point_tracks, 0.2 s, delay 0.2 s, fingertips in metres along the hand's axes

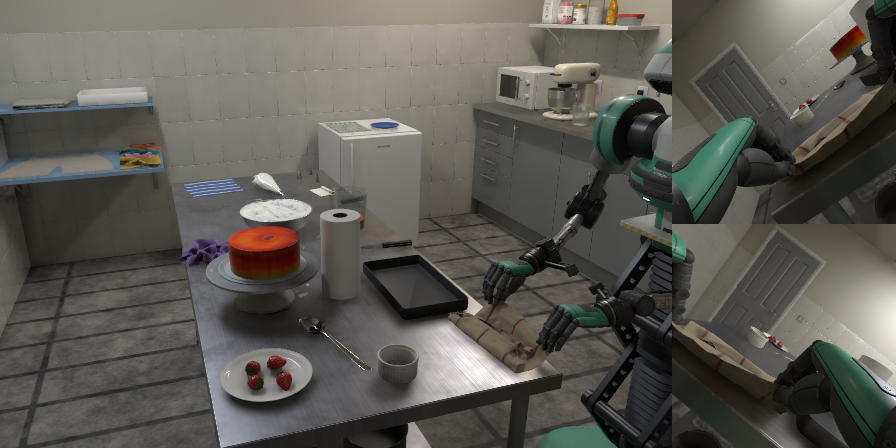R 406 196 1497, -54 84 -5, -67 -46 -59, 0, tips 14 40 125, 21 52 126, 4 48 126, -13 46 122, -28 49 109. L 474 267 1331, -62 77 15, 76 54 36, 0, tips 15 -41 126, 22 -53 126, 3 -48 126, -13 -47 122, -28 -49 109. Base. Camera 1594, -1 -94 -34
0: (518.9, 260.1, 1.504)
1: (496.5, 301.5, 1.503)
2: (492.5, 298.4, 1.492)
3 thumb: (0.014, 0.040, 0.125)
4 index: (0.021, 0.052, 0.126)
5 middle: (0.004, 0.048, 0.126)
6 ring: (-0.013, 0.046, 0.122)
7 little: (-0.028, 0.049, 0.109)
10: (580.4, 301.2, 1.312)
11: (547.0, 343.1, 1.334)
12: (541.4, 338.9, 1.327)
13 thumb: (0.015, -0.041, 0.126)
14 index: (0.022, -0.053, 0.126)
15 middle: (0.003, -0.048, 0.126)
16 ring: (-0.013, -0.047, 0.122)
17 little: (-0.028, -0.049, 0.109)
base: (0.000, 0.000, 0.000)

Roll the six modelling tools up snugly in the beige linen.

0: (510.5, 255.1, 1.487)
1: (491.7, 298.7, 1.493)
2: (487.2, 296.5, 1.481)
3 thumb: (0.015, 0.048, 0.123)
4 index: (0.021, 0.045, 0.124)
5 middle: (0.004, 0.047, 0.124)
10: (573.5, 296.2, 1.298)
11: (543.7, 340.1, 1.328)
12: (537.4, 336.7, 1.321)
13 thumb: (0.016, -0.058, 0.120)
14 index: (0.021, -0.041, 0.122)
15 middle: (0.004, -0.044, 0.124)
17 little: (-0.027, -0.050, 0.109)
